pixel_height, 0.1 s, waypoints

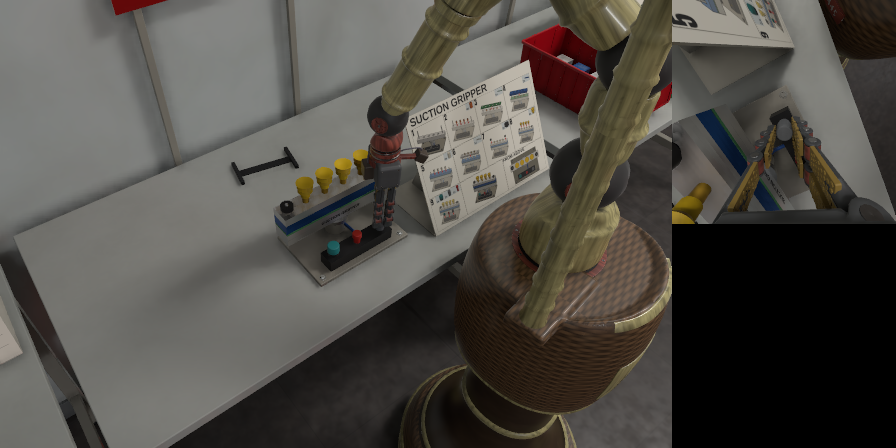R 95 933 918, -1 100 0, 20 0 -98, 25. Base. Camera 1018, -1 72 69, 100 1 0

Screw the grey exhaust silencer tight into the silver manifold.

R379213085500501500490 B500499500
